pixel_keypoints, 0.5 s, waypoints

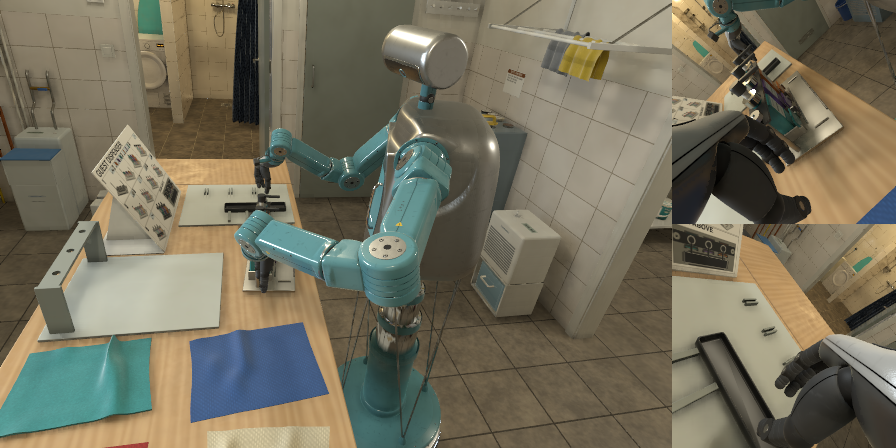R -255 -129 1465, -7 87 49, -53 -45 71, 38, tips 15 22 124, 21 74 125, 4 74 125. L -173 133 987, -7 86 50, 22 50 -84, 38, tips 15 -20 124, 24 -73 125, 6 -73 125. Base. Camera 740, 8 -87 -49

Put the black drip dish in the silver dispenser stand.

R419414508421466509419456508t500503500i500495500m500495500 L426518500428594497426570503t500500500i500500500m500500500 B500500500
